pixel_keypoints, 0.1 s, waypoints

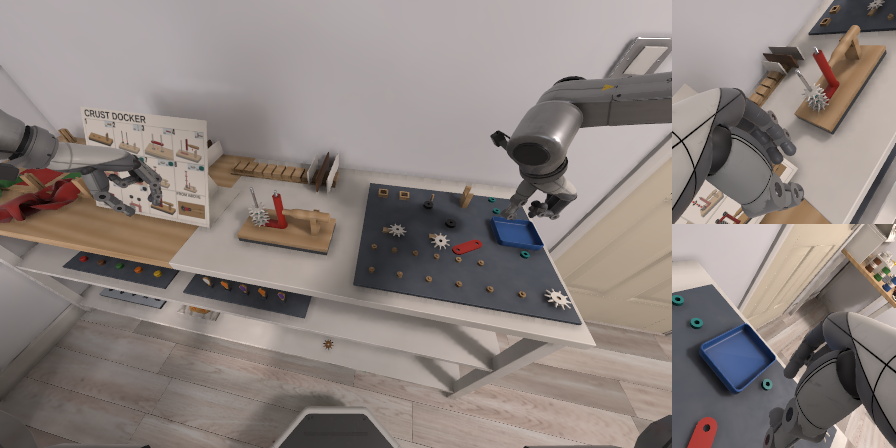R 429 -16 553, -2 70 71, 99 -8 11, 21, tips 15 24 122, 17 75 123, 7 47 80, -11 43 71. L -404 -42 497, 0 70 72, -63 56 -54, 30, tips 15 -28 135, 26 -74 136, 7 -74 135, -11 -44 71. Base. Head 0 46. Camera 531, 0 -70 -72

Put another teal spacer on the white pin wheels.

R738433500693497504707497497t500502500i500499500m500500501r500500501 L263389502293477505316460498t500500500r500500500 B501500500 E500500
